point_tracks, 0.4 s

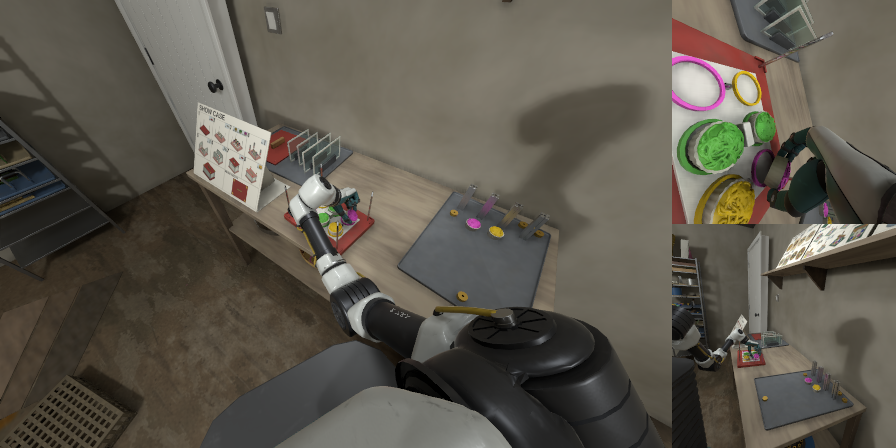R 52 -34 791, 48 66 58, 22 -73 65, 43, tips 15 17 125, 24 74 125, 7 75 125, -10 41 60, -22 41 54. Base. Camera 637, 1 -65 -76
0: (333.3, 188.0, 0.721)
1: (348.1, 219.9, 0.771)
2: (351.3, 207.3, 0.811)
3: (0.015, 0.017, 0.125)
4: (0.024, 0.074, 0.125)
5: (0.007, 0.075, 0.125)
6: (-0.010, 0.041, 0.060)
7: (-0.022, 0.041, 0.054)
base: (0.000, 0.000, 0.000)

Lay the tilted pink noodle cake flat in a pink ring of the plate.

0: (333.0, 188.9, 0.725)
1: (348.1, 219.1, 0.779)
2: (350.6, 209.5, 0.810)
3: (0.016, 0.022, 0.124)
4: (0.024, 0.072, 0.126)
5: (0.006, 0.073, 0.125)
7: (-0.022, 0.041, 0.055)
base: (0.000, 0.000, 0.001)
